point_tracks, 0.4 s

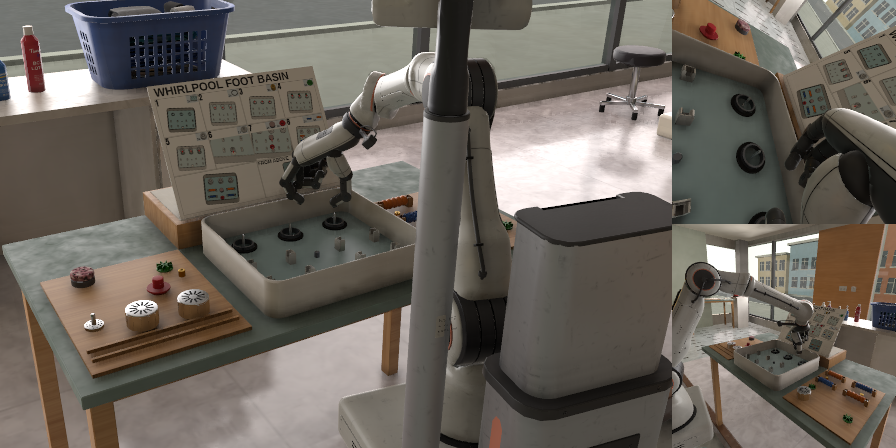R -42 -47 1710, -1 85 53, -99 -8 10, 34, tips 22 28 162, 22 105 163, 9 62 103, -14 59 88, -31 57 80. Base. Camera 754, 2 -91 -42
0: (316.1, 153.8, 1.647)
1: (327.9, 202.9, 1.708)
2: (304.0, 201.1, 1.713)
3: (0.022, 0.028, 0.162)
4: (0.022, 0.105, 0.163)
5: (0.009, 0.062, 0.103)
6: (-0.014, 0.059, 0.088)
7: (-0.031, 0.057, 0.080)
base: (0.000, 0.000, 0.000)

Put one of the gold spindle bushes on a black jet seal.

0: (278.2, 151.7, 1.587)
1: (290.4, 203.7, 1.645)
2: (265.2, 201.9, 1.647)
3: (0.021, 0.028, 0.161)
4: (0.022, 0.106, 0.163)
5: (0.009, 0.061, 0.105)
6: (-0.014, 0.059, 0.093)
7: (-0.031, 0.057, 0.082)
